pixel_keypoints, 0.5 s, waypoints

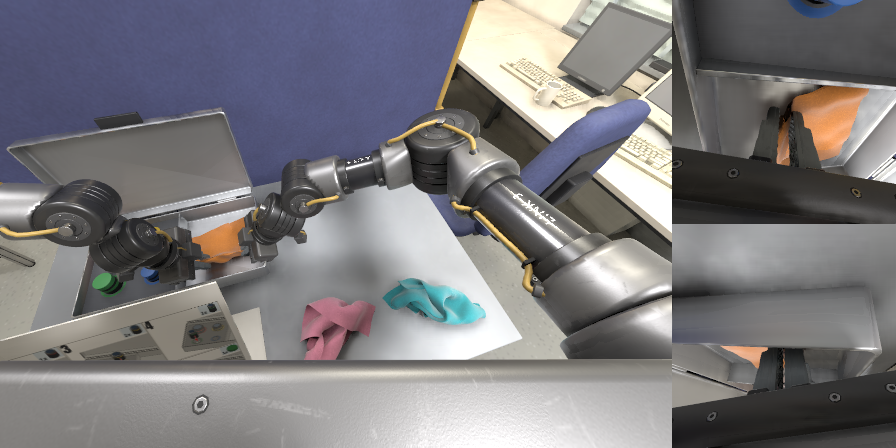R -227 66 642, -59 40 70, 26 92 -30, 4. L -325 93 626, 12 28 95, -26 -92 30, 12. Base. Head 0 56. Camera 601, 0 -56 -83

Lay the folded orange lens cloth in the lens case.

R428512498408528502411550494 L332544499368543502369569495 B500500500
